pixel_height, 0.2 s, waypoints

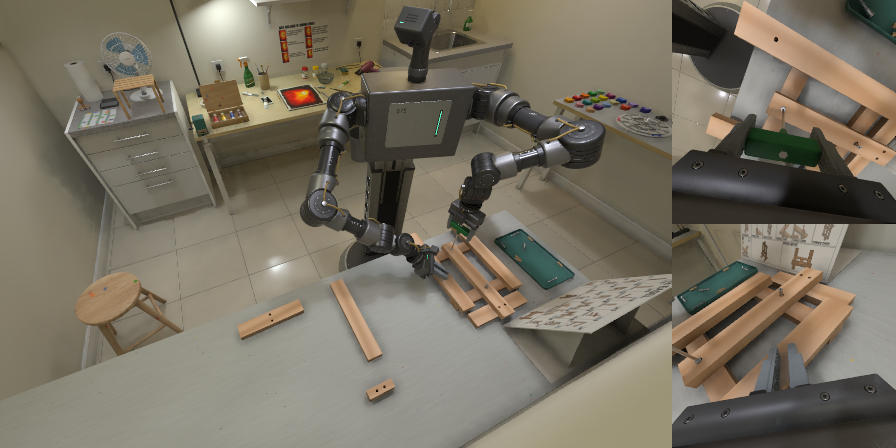R 370 920 617, 80 56 -21, -25 0 -97, 12. L 437 840 748, 1 100 0, 60 0 -80, 75. Base. Camera 975, -1 73 69, 100 2 0

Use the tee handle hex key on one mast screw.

R443274048501500502501 L458232135500546500490 B500500500
